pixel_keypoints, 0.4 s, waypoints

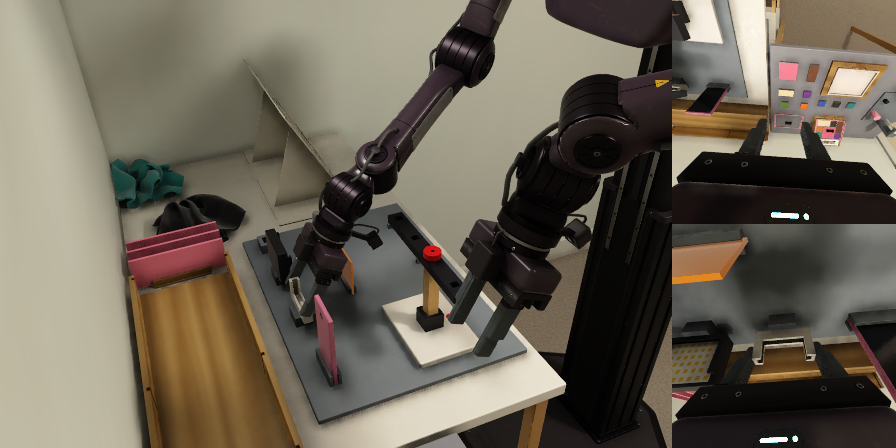R -66 128 1080, -42 84 36, 35 51 -79, 79. L 161 126 708, -34 85 40, 34 51 -79, 48. Base. Camera 777, -6 -83 -56

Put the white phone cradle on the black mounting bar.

R490516495455576492469621499 L680530500 B500500500
